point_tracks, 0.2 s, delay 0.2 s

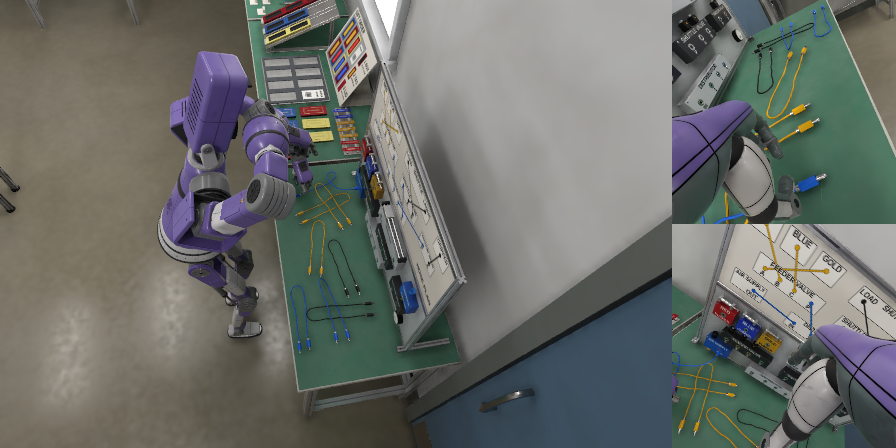R -121 -218 1379, -8 52 85, 98 -12 17, 72, tips 15 -12 123, 15 106 124, 6 44 74, -10 40 66. L -155 -151 1862, -16 55 82, -54 -74 39, 12, tips 17 -28 106, 17 -66 108, 6 -43 74, -10 -40 66. Base. Camera 1576, 8 -52 -85
0: (296.7, 126.8, 1.277)
1: (281.8, 154.9, 1.371)
2: (310.8, 152.3, 1.387)
3: (0.015, -0.012, 0.123)
4: (0.015, 0.106, 0.124)
5: (0.006, 0.044, 0.074)
6: (-0.010, 0.040, 0.066)
10: (301.2, 169.0, 1.764)
11: (296.6, 184.8, 1.868)
12: (300.4, 190.1, 1.856)
13: (0.017, -0.028, 0.106)
14: (0.017, -0.066, 0.108)
15: (0.006, -0.043, 0.074)
16: (-0.010, -0.040, 0.066)
base: (0.000, 0.000, 0.000)

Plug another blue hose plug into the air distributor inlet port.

0: (296.7, 126.8, 1.276)
1: (281.8, 154.9, 1.371)
2: (310.7, 152.3, 1.386)
4: (0.016, 0.106, 0.124)
10: (300.7, 169.5, 1.766)
11: (296.2, 185.2, 1.871)
12: (299.9, 190.5, 1.858)
14: (0.018, -0.066, 0.108)
16: (-0.010, -0.041, 0.065)
